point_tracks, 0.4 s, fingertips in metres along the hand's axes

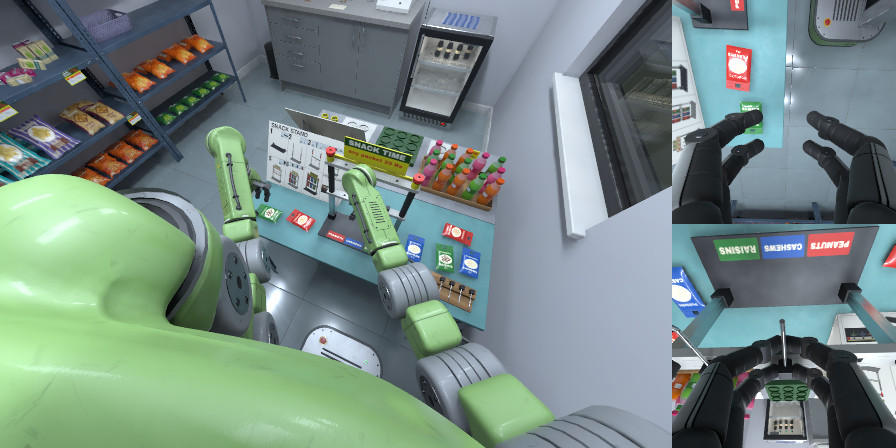R 108 -74 857, 18 17 97, -91 -36 23, 0, tips 18 -6 143, 18 5 142, -18 14 146, -18 -12 146. L -274 -69 774, 0 51 86, -40 79 -47, 45, tips 18 31 146, 18 -30 146, -18 -30 146, -18 30 146. Base. Camera 917, 0 -51 -86
0: (361.1, 194.5, 0.741)
1: (365.7, 204.5, 0.855)
2: (360.8, 202.7, 0.859)
3 thumb: (0.018, -0.006, 0.143)
4 index: (0.018, 0.005, 0.142)
5 middle: (-0.018, 0.014, 0.146)
6 ring: (-0.018, -0.012, 0.146)
10: (243.4, 179.4, 0.671)
11: (250.2, 210.2, 0.759)
12: (260.8, 196.0, 0.789)
13 thumb: (0.018, 0.031, 0.146)
14 index: (0.018, -0.030, 0.146)
15 middle: (-0.018, -0.030, 0.146)
16 ring: (-0.018, 0.030, 0.146)
base: (0.000, 0.000, 0.000)

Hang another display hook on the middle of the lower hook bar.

0: (361.0, 195.1, 0.743)
1: (365.6, 205.0, 0.857)
2: (360.7, 203.2, 0.862)
3 thumb: (0.018, 0.003, 0.138)
4 index: (0.018, -0.009, 0.134)
5 middle: (-0.018, -0.011, 0.133)
6 ring: (-0.018, 0.013, 0.133)
10: (243.5, 179.3, 0.671)
11: (250.2, 210.1, 0.759)
12: (260.8, 196.1, 0.790)
16 ring: (-0.018, 0.029, 0.146)
